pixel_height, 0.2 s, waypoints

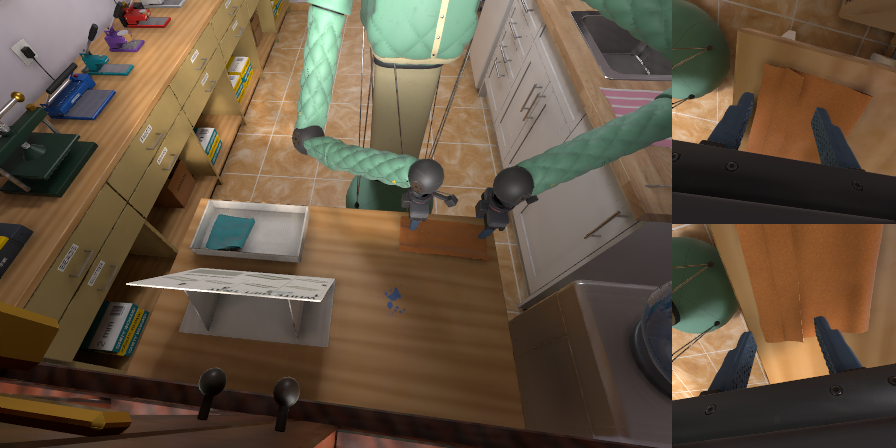R 197 816 523, 1 100 6, -11 6 -99, 60. L 397 814 487, 0 100 7, -12 7 -99, 60. Base. Camera 868, -4 85 53, 100 5 0

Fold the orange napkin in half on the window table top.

R412216054507500500500 L481224055507500499500 B500500500
